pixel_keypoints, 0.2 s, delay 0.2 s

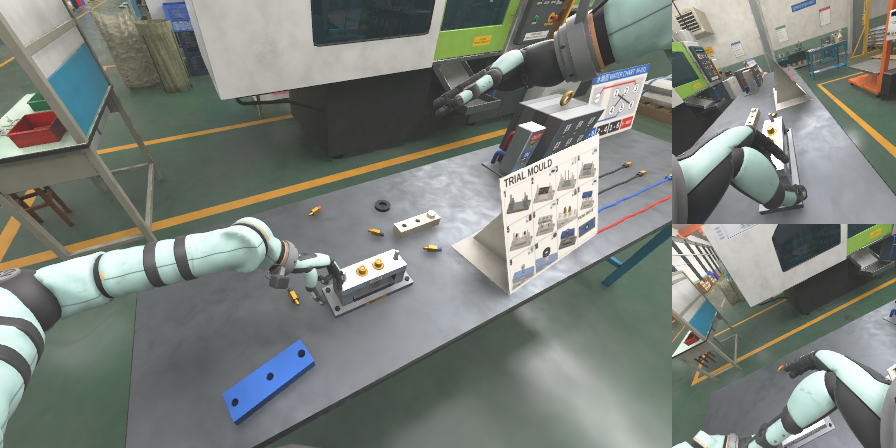R 151 -160 358, -87 42 28, 13 -34 93, 81, tips 13 -10 103, 18 89 104, 3 89 105. L -11 139 549, 34 86 38, -72 49 -48, 21, tips 13 -16 105, 13 -63 106, 5 -36 62. Base. Camera 611, -1 -72 -69

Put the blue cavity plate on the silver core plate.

R711237499624313499604321499 L467542462469626475486620452t500500500i500500500m500500500 B500500500
